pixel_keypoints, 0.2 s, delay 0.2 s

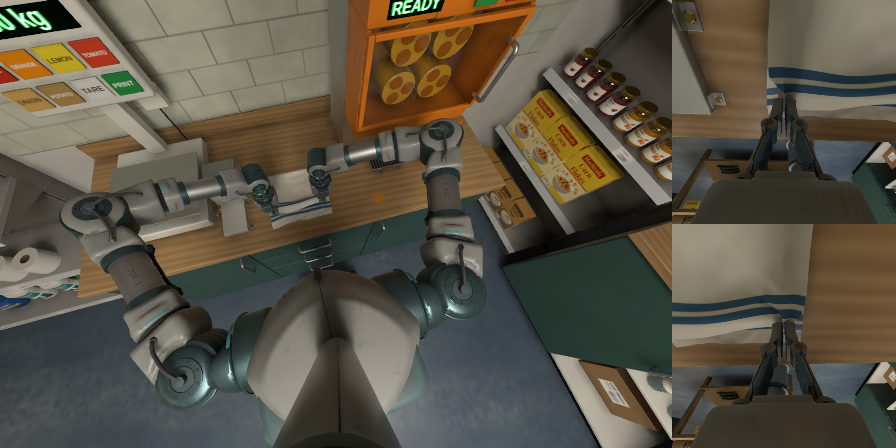R -52 -99 849, -1 36 93, 96 -24 10, 2. L -229 -48 830, 0 36 93, 96 -25 10, 2. Base. Head -16 69. Camera 808, 0 -36 -93

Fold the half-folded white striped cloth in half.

R487453519487476517489475516 L432474520443494516440495518 B500500500
